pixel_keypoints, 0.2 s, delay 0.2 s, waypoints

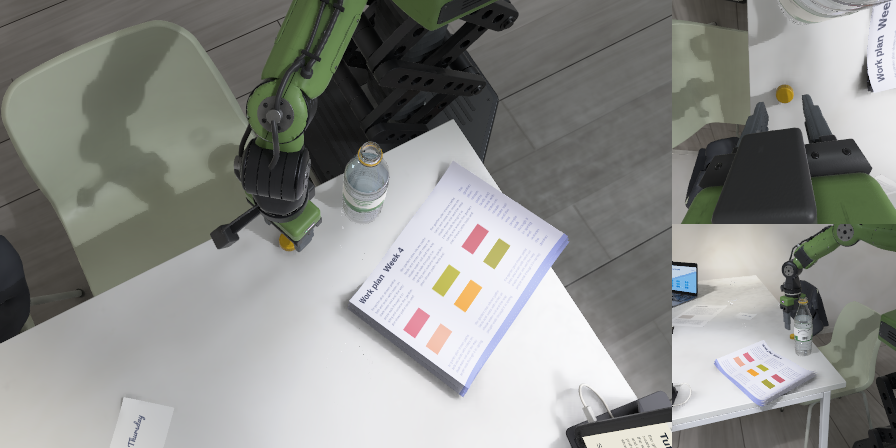R -71 6 910, -1 30 95, 74 65 -20, 50. Camera 1671, 1 -31 -95

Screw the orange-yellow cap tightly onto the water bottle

R446470514434488512469533512
